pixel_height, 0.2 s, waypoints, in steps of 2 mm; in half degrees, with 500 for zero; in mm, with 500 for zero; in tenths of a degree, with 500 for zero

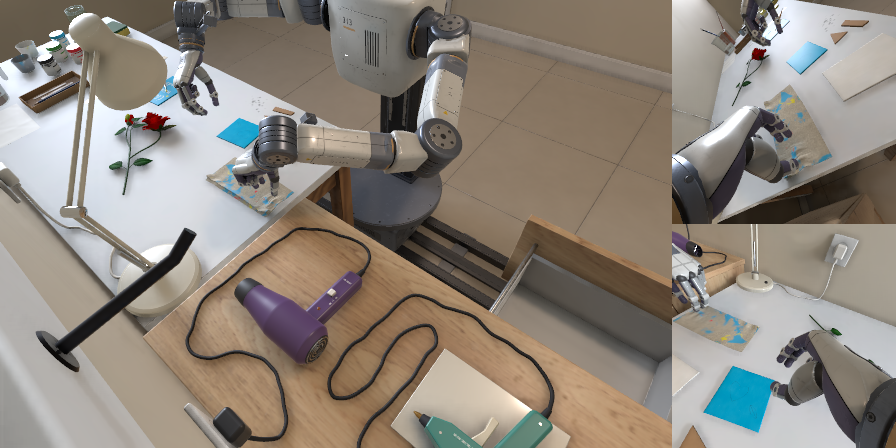R -389 603 909, 34 91 -25, -59 0 -81, 31, tips 15 24 124, 24 69 125, 6 70 125, -10 40 66, -21 39 59. L -213 646 641, -1 100 1, 78 2 -63, 35, tips 16 -21 125, 25 -71 126, 6 -72 126, -10 -41 62, -22 -40 57. Base. Camera 1445, -6 78 63, 100 8 0

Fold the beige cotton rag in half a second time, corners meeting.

R207105421500500500501t500500500i500500500m500500500r500500500l500500500 L264186397500500500508t499504499i498495499m500496500r500500502l500500502
